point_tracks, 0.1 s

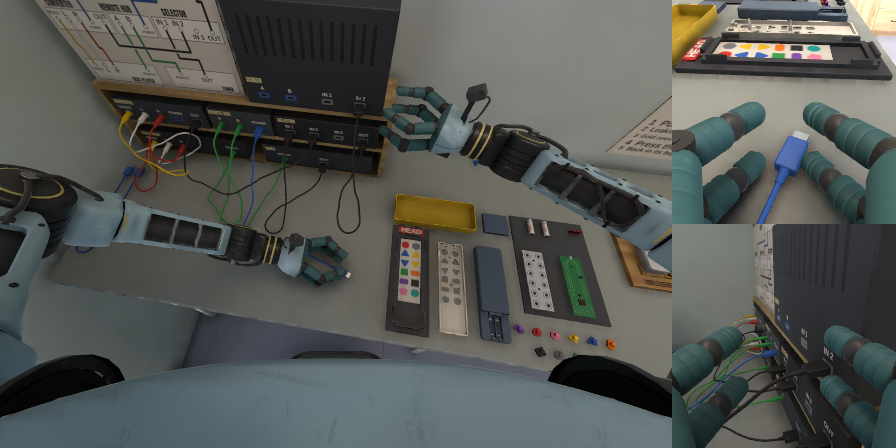R 106 -204 499, -90 -41 17, 44 -78 44, 49, tips 19 -33 131, 19 33 131, -19 33 131, -19 -33 131. L 5 93 622, 94 25 23, -11 87 -49, 22, tips 19 19 131, 19 -19 131, -19 -20 131, -19 20 132. Base. Head 0 60. Camera 1415, 0 -49 -87
0: (458.1, 134.0, 0.479)
1: (386.9, 122.3, 0.484)
2: (400.1, 99.4, 0.515)
3: (0.019, -0.033, 0.131)
4: (0.019, 0.033, 0.131)
5: (-0.019, 0.033, 0.131)
6: (-0.019, -0.033, 0.131)
10: (284.9, 252.3, 0.594)
11: (336.1, 273.1, 0.611)
12: (338.1, 255.5, 0.632)
13: (0.019, 0.019, 0.131)
14: (0.019, -0.019, 0.131)
15: (-0.019, -0.020, 0.131)
16: (-0.019, 0.020, 0.132)
base: (0.000, 0.000, 0.000)
head: (0.001, 1.052)

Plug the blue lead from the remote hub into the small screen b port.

0: (458.1, 134.0, 0.479)
1: (386.9, 122.4, 0.484)
2: (400.2, 99.4, 0.515)
4: (0.019, 0.032, 0.131)
5: (-0.019, 0.032, 0.131)
6: (-0.019, -0.032, 0.131)
10: (286.0, 249.9, 0.596)
11: (337.4, 269.5, 0.615)
12: (338.9, 252.2, 0.636)
